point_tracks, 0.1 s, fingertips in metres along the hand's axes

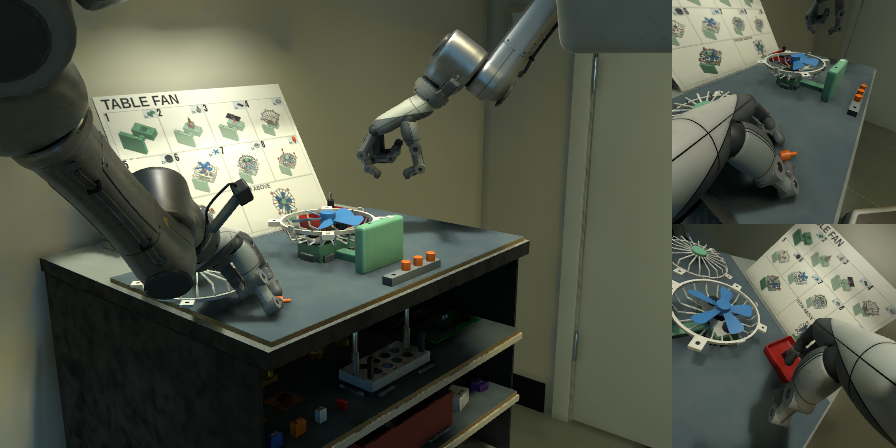R 100 -85 1261, 1 97 25, -98 -4 21, 22, tips 15 24 122, 17 78 123, 7 47 80, -11 44 71. L -76 102 941, 60 75 27, 12 25 -96, 16, tips 16 -28 122, 18 -73 124, 7 -47 80, -11 -43 71. Camera 346, -2 -97 -25
0: (391.7, 107.7, 1.231)
1: (403.1, 175.9, 1.256)
2: (379.5, 175.3, 1.265)
3 thumb: (0.015, 0.024, 0.122)
4 index: (0.017, 0.078, 0.123)
5 middle: (0.007, 0.047, 0.080)
6 ring: (-0.011, 0.044, 0.071)
10: (220.0, 231.6, 0.909)
11: (278.6, 304.1, 0.924)
12: (277.3, 294.7, 0.958)
13 thumb: (0.016, -0.028, 0.122)
14 index: (0.018, -0.073, 0.124)
15 middle: (0.007, -0.047, 0.080)
16 ring: (-0.011, -0.043, 0.071)

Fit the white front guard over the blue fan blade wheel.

0: (391.9, 107.7, 1.231)
1: (403.2, 175.9, 1.256)
2: (379.5, 175.3, 1.265)
5 middle: (0.007, 0.047, 0.079)
10: (220.0, 231.5, 0.908)
11: (278.4, 303.8, 0.925)
12: (277.2, 294.8, 0.957)
13 thumb: (0.016, -0.030, 0.122)
14 index: (0.018, -0.071, 0.124)
